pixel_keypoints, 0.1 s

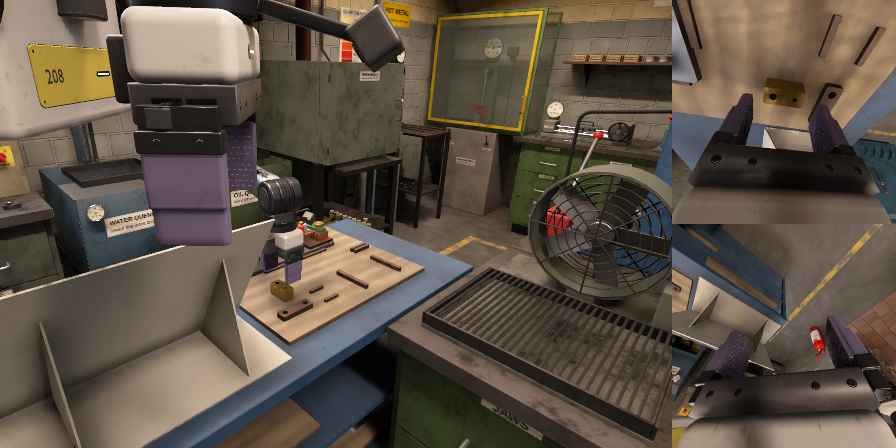R -79 -20 267, -3 93 36, 5 37 -93, 94. L -122 102 905, -3 93 37, 71 28 -64, 70. Base. Camera 510, 3 -93 -37

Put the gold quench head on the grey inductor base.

R362145501 L444503507458588507433567507 B500500500
